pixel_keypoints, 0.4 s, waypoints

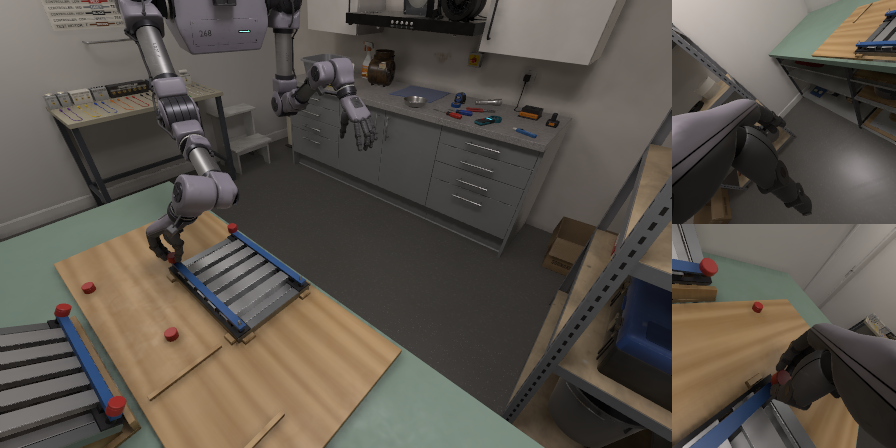R -417 81 822, -3 81 59, -96 -18 20, 18, tips 16 30 124, 22 63 125, 5 64 125, -12 43 55, -28 40 51. L 54 -277 1082, -2 80 59, -55 -50 66, 96, tips 15 12 123, 26 -105 124, 5 -106 125, -16 -106 122, -40 -102 103. Base. Camera 634, 2 -80 -60

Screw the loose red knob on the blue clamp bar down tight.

R323487502346546504329544500t500499500i500500499m500501500r500500500l500500500 L517320501t500500500 B499500500
